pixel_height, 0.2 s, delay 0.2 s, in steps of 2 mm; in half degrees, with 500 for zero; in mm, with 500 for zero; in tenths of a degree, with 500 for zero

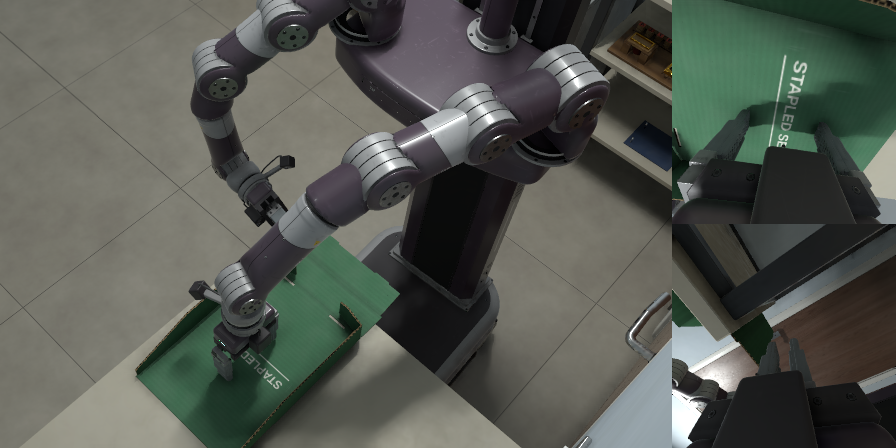R -3 1386 868, 64 5 -77, 23 94 26, 18. L -84 1317 592, 0 100 0, -67 0 -74, 94. Base. Camera 2192, 4 84 55, 100 -5 0

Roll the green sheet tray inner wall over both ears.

R301238412502506501499 L247351436500500500500 B500500500
